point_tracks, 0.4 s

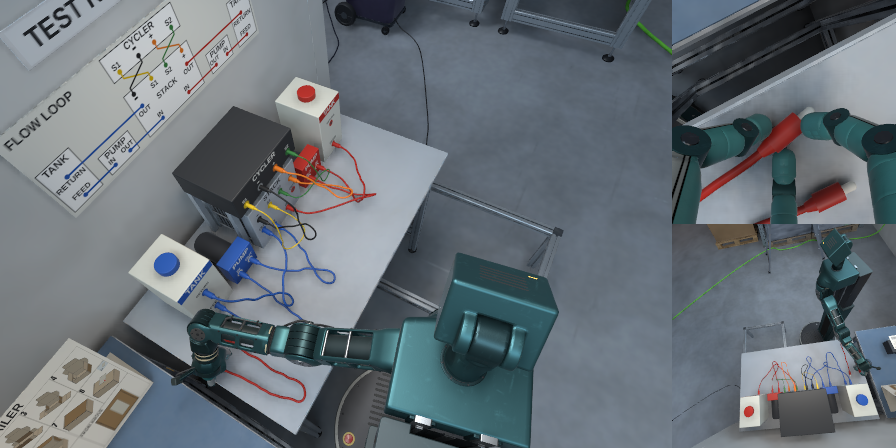R -358 413 1194, -15 42 90, -9 -91 41, 24, tips 0 -19 153, 20 11 152, -16 9 153. Base. Camera 2055, -6 -50 -86
0: (207.7, 359.3, 1.087)
1: (212.8, 371.9, 1.185)
2: (213.3, 356.2, 1.203)
3: (0.000, -0.019, 0.153)
4: (0.020, 0.011, 0.152)
5: (-0.016, 0.009, 0.153)
base: (0.000, 0.000, 0.000)

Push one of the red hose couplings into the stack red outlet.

0: (210.2, 360.8, 1.091)
1: (215.1, 369.9, 1.193)
2: (215.3, 360.2, 1.204)
3: (0.000, -0.013, 0.150)
4: (0.014, 0.008, 0.150)
5: (-0.009, 0.006, 0.149)
